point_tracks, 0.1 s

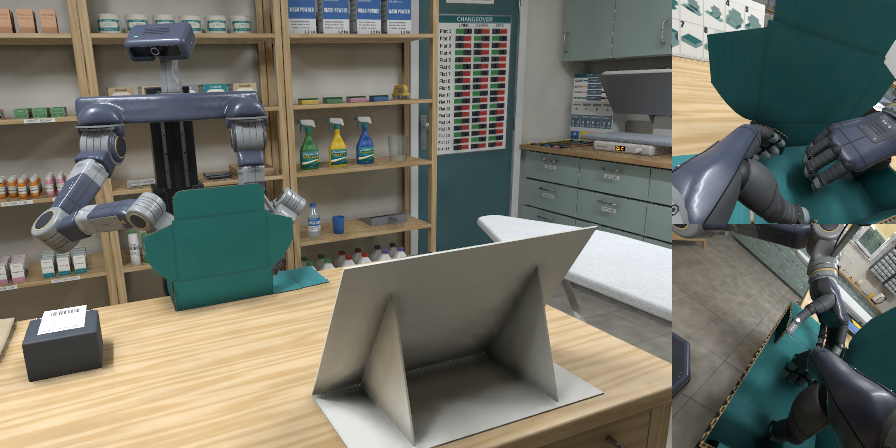R -323 154 1340, 4 97 24, 92 -13 36, 61, tips 15 8 125, 21 84 125, 4 84 125, -13 85 122, -27 87 109. L -228 112 1359, -69 72 -12, -42 -26 87, 85, tips 16 5 124, 21 -98 125, 4 -91 125, -12 -92 121, -27 -93 107. Base. Camera 1347, -3 -97 -25
0: (198.8, 238.9, 1.310)
1: (186.8, 288.7, 1.325)
2: (220.1, 283.1, 1.354)
3: (0.015, 0.008, 0.125)
4: (0.021, 0.084, 0.125)
5: (0.004, 0.084, 0.125)
6: (-0.013, 0.085, 0.122)
7: (-0.027, 0.087, 0.109)
10: (277.3, 233.5, 1.373)
11: (237.9, 261.3, 1.404)
12: (249.6, 275.4, 1.314)
13: (0.016, 0.005, 0.124)
14: (0.021, -0.098, 0.125)
15: (0.004, -0.091, 0.125)
16: (-0.012, -0.092, 0.121)
17: (-0.027, -0.093, 0.107)
base: (0.000, 0.000, 0.000)

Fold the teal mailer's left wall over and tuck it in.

0: (199.2, 243.6, 1.312)
1: (190.1, 292.7, 1.330)
2: (217.2, 288.2, 1.354)
3: (0.016, 0.014, 0.125)
4: (0.021, 0.085, 0.126)
5: (0.004, 0.085, 0.126)
10: (277.7, 233.9, 1.373)
11: (239.7, 263.4, 1.392)
12: (248.4, 274.0, 1.325)
13: (0.016, -0.019, 0.125)
14: (0.021, -0.084, 0.126)
15: (0.004, -0.086, 0.125)
